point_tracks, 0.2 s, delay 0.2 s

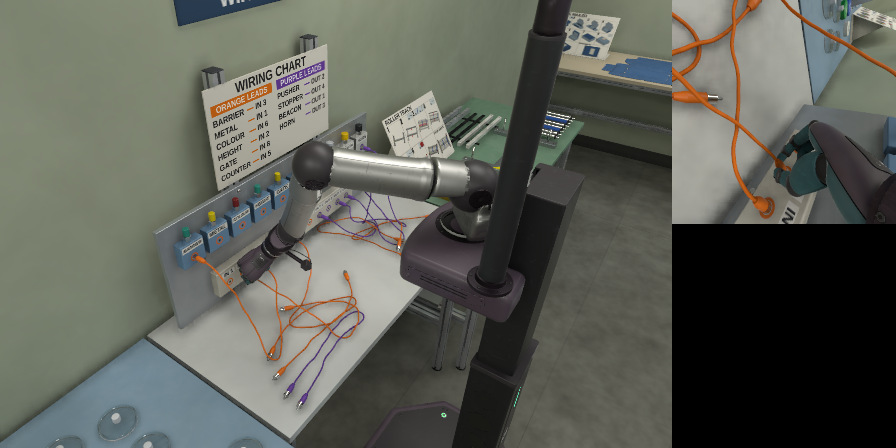R -254 154 1475, -35 27 90, -62 65 -44, 1, tips 14 35 124, 18 58 126, 6 45 63, -10 43 56, -22 42 51. Base. Camera 1055, 0 -82 -58
0: (258.5, 267.0, 1.367)
1: (252.4, 272.0, 1.480)
2: (247.5, 276.9, 1.470)
3: (0.014, 0.035, 0.124)
4: (0.018, 0.058, 0.126)
5: (0.006, 0.045, 0.063)
6: (-0.010, 0.043, 0.056)
7: (-0.022, 0.042, 0.051)
base: (0.000, 0.000, 0.000)

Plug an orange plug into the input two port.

0: (256.1, 265.3, 1.373)
1: (249.8, 270.4, 1.485)
2: (245.2, 275.0, 1.476)
3: (0.014, 0.059, 0.114)
4: (0.020, 0.034, 0.115)
6: (-0.010, 0.042, 0.056)
7: (-0.021, 0.042, 0.051)
